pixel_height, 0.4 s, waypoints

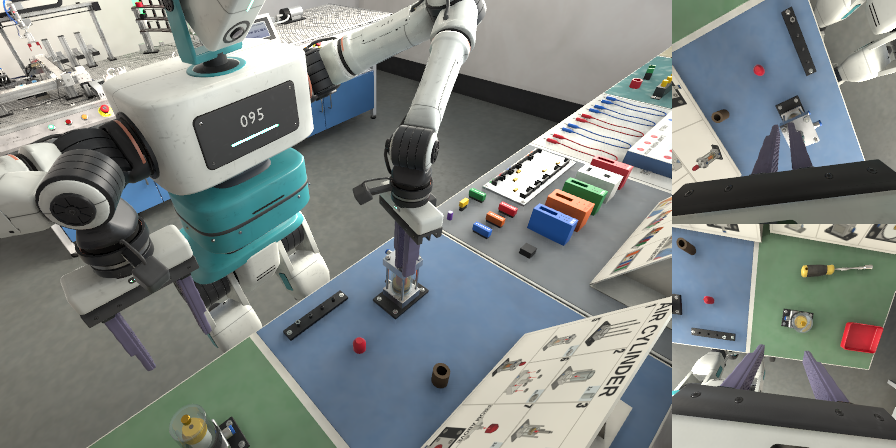R -256 451 298, 0 100 0, -76 0 -65, 71. L 97 550 512, 0 100 0, -40 0 91, 16. Base. Camera 684, -4 65 76, 100 7 0

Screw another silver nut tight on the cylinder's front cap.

R175340233500500500500 L404264135500500500484 B500500500
